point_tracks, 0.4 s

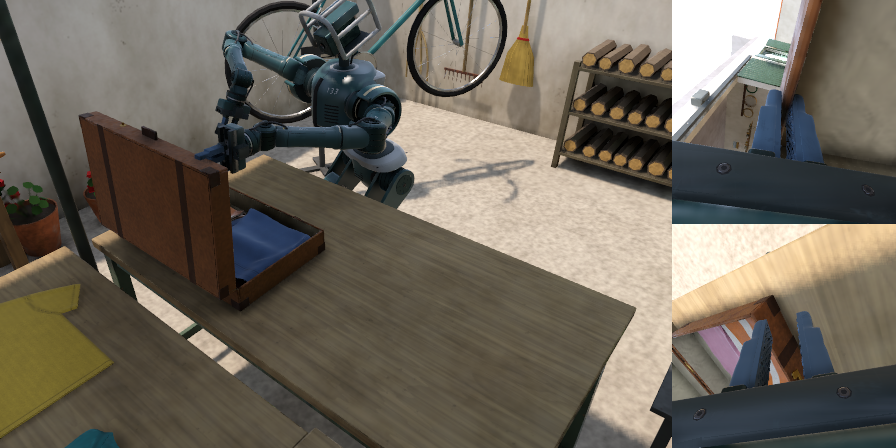R -396 -321 1971, -32 90 29, 73 4 69, 24. L -317 -152 1289, -62 37 -69, -4 87 50, 7. Base. Camera 1013, -2 -83 -56
0: (234.2, 101.8, 1.936)
1: (219.9, 133.0, 1.956)
2: (230.3, 134.8, 1.986)
10: (238.2, 144.7, 1.371)
11: (200.9, 163.8, 1.295)
12: (199.9, 153.4, 1.282)
base: (0.000, 0.000, 0.000)

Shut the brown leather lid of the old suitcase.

0: (234.2, 101.8, 1.936)
1: (219.9, 133.0, 1.956)
2: (230.3, 134.9, 1.986)
10: (252.9, 147.2, 1.414)
11: (216.5, 159.0, 1.329)
12: (216.9, 149.5, 1.319)
